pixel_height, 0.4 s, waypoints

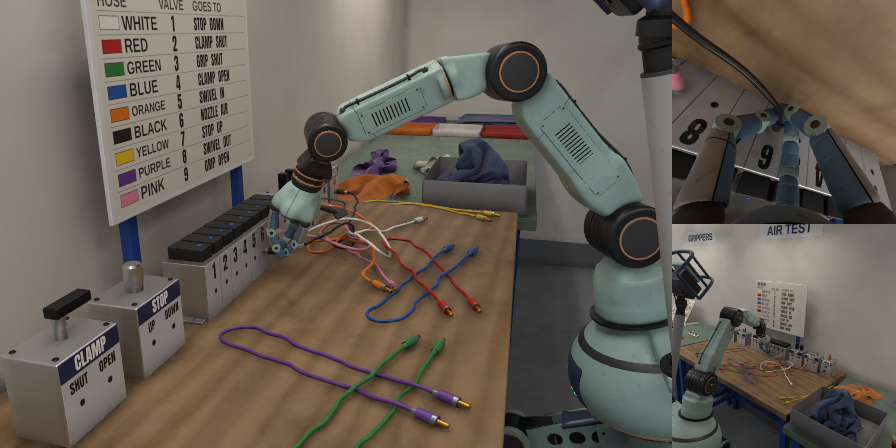R -118 412 1125, -39 91 13, -31 0 -95, 11, tips 0 -15 145, 8 -10 146, 11 4 142. Base. Camera 461, 0 30 95, 100 1 0

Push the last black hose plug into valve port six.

R270249050500498502524t500525486i461493471m517479478 B500500500
